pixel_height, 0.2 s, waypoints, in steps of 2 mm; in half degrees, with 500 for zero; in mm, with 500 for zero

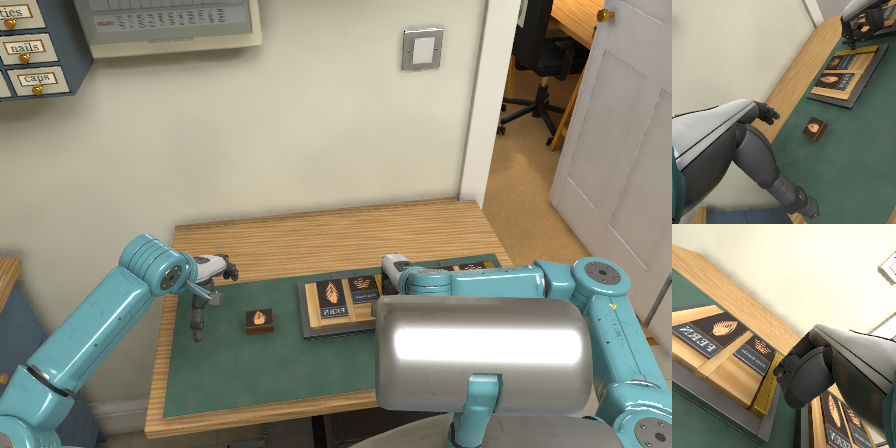R 83 794 753, -13 95 27, -14 -29 95, 0, tips 21 44 80, 18 48 125, 6 44 75. L -228 694 630, 0 100 0, -23 0 -97, 96, tips 15 25 116, 21 -118 117, 5 -119 117. Camera 1729, -2 63 77, 100 3 0

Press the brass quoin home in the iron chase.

R386290467t500500500i500500500m500500500 L216305517t500500500m500500499
